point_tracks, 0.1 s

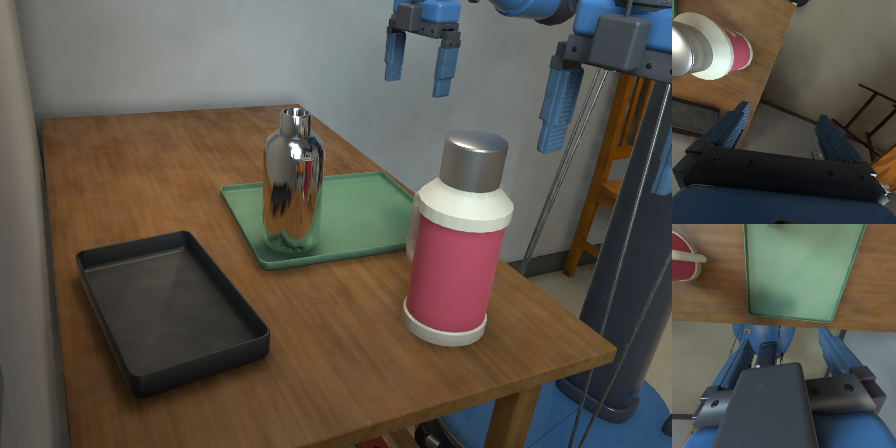R 126 -225 934, -7 89 46, -63 -40 67, 94. L 229 -57 504, -7 89 46, 63 40 -67, 94. Base. Camera 461, 7 -89 -46
0: (426.3, -1.5, 0.879)
1: (442.8, 88.4, 0.896)
2: (390.2, 71.3, 0.972)
10: (650.1, 5.9, 0.449)
11: (673.7, 178.7, 0.466)
12: (546.9, 135.3, 0.542)
base: (0.000, 0.000, 0.000)

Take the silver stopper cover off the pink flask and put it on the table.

0: (425.8, -1.1, 0.879)
1: (442.3, 88.8, 0.896)
2: (389.8, 71.7, 0.972)
10: (649.0, 6.7, 0.449)
11: (672.6, 179.5, 0.466)
12: (546.0, 136.0, 0.542)
base: (0.028, -0.004, -0.016)
